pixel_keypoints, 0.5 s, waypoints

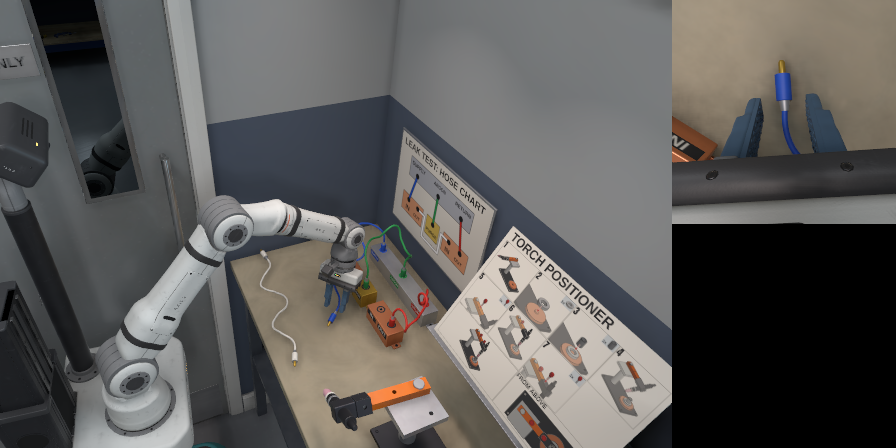R -3 227 1464, -16 90 40, -90 -30 33, 36. Camera 1975, 4 -78 -62

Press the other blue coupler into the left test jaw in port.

R503578507505639506487628506
